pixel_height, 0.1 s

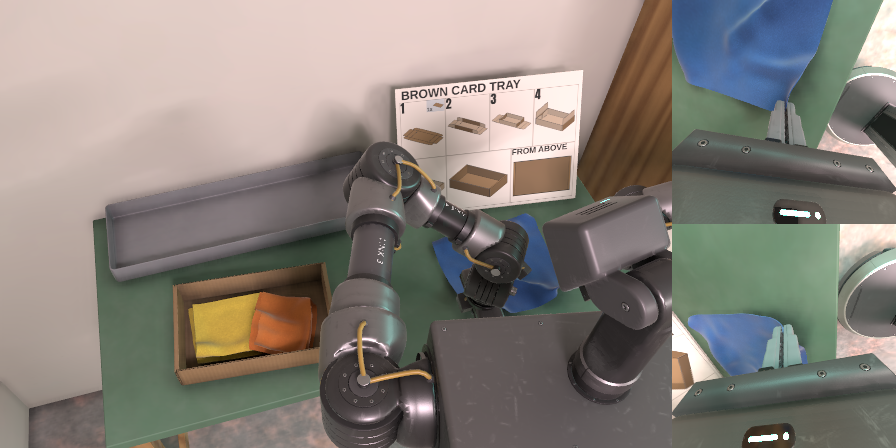R 459 1160 727, -14 96 25, 24 28 -93, 2. L 261 1160 674, 7 95 31, 27 28 -92, 2. Base. Camera 1203, -2 79 61, 100 2 0

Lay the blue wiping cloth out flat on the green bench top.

R568290035502500500499 L477314035501500501503
